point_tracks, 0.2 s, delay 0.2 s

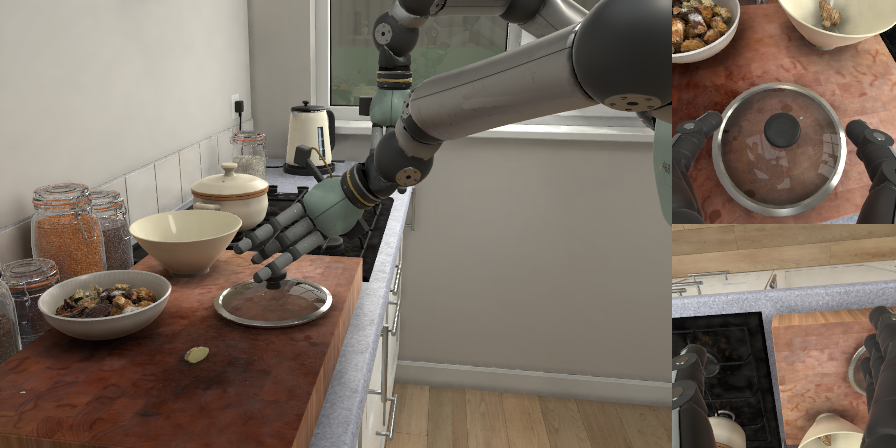R 97 -87 1095, 0 96 29, -16 29 -94, 126, tips 0 -75 145, 23 74 147, 0 74 147, -23 74 147. L -80 29 931, -72 49 48, 41 -27 87, 102, tips 0 61 145, 23 -102 129, 0 -58 146, -23 -102 130. Camera 1371, 0 -96 -29
0: (392.5, 103.1, 1.060)
1: (393.8, 164.6, 1.164)
2: (387.0, 182.5, 1.026)
3: (0.000, -0.075, 0.145)
4: (0.023, 0.074, 0.147)
5: (0.000, 0.074, 0.147)
6: (-0.023, 0.074, 0.147)
10: (339.6, 201.1, 0.873)
11: (299.5, 231.2, 0.985)
12: (259.7, 255.5, 0.878)
13: (0.000, 0.061, 0.145)
14: (0.023, -0.102, 0.129)
15: (0.000, -0.058, 0.146)
16: (-0.023, -0.102, 0.130)

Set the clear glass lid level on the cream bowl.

0: (392.8, 103.0, 1.060)
1: (394.0, 164.5, 1.164)
2: (387.2, 182.4, 1.026)
10: (334.6, 217.7, 0.884)
11: (291.5, 248.0, 0.984)
12: (260.4, 268.2, 0.900)
13: (0.000, 0.051, 0.145)
14: (0.023, -0.103, 0.129)
15: (0.000, -0.041, 0.146)
